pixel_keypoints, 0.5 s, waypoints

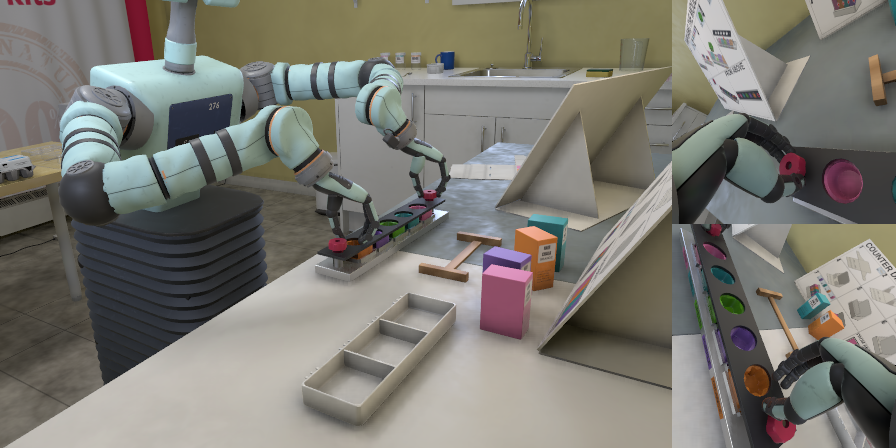R 25 20 917, 4 94 34, 100 -1 -9, 20, tips 13 23 105, 20 56 106, 5 56 105. L 186 -65 1131, 5 94 34, -98 11 -17, 21, tips 13 -23 104, 20 -56 105, 5 -57 105. Base. Camera 384, -5 -94 -33

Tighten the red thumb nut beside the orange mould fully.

R498402477484511480518512476t500493500i500506500m500506501 L593363501586453502598451500t502474490i498513496m500511496 B500500500
